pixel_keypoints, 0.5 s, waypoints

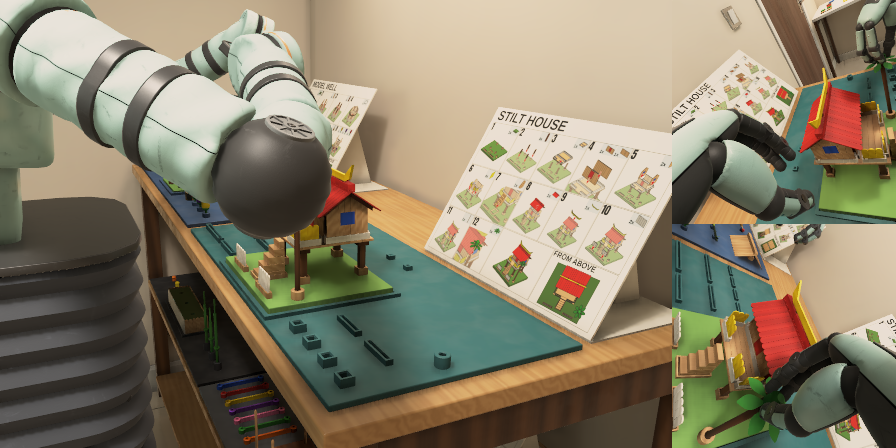R -57 -47 880, -1 94 34, 39 -31 87, 8, tips 13 28 104, 20 48 105, 5 51 105. L -88 -181 1139, -6 100 -3, -88 -4 47, 30, tips 12 -18 105, 18 -61 105, 4 -60 106. Base. Camera 388, 0 -96 -28

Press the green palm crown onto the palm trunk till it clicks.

R457315499455447503462441495t500503499i500499500m500498499 L455250500438349501463348499t500499500i500500500m500500500 B500500500
